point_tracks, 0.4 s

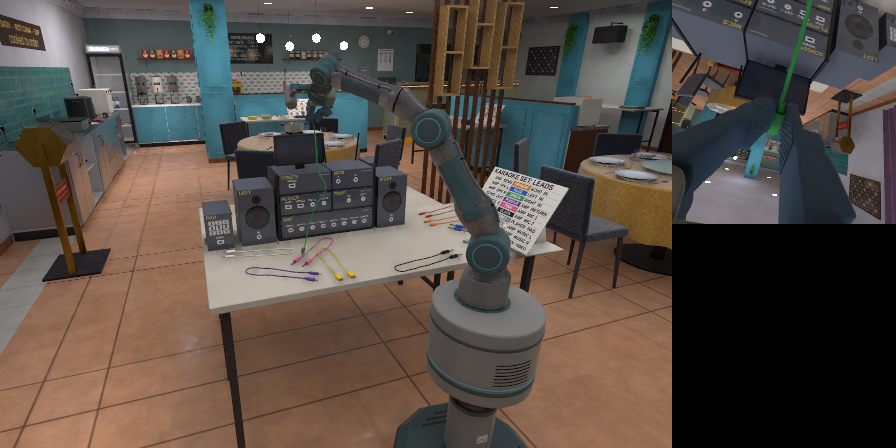R -94 -386 1488, -24 36 90, -95 12 -30, 11. Base. Camera 1511, -1 -93 -36
0: (315.9, 96.9, 1.380)
1: (313.4, 117.7, 1.493)
2: (305.2, 118.1, 1.483)
base: (0.000, 0.000, 0.000)

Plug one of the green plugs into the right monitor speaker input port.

0: (331.0, 91.7, 1.411)
1: (325.9, 111.9, 1.523)
2: (320.8, 112.1, 1.517)
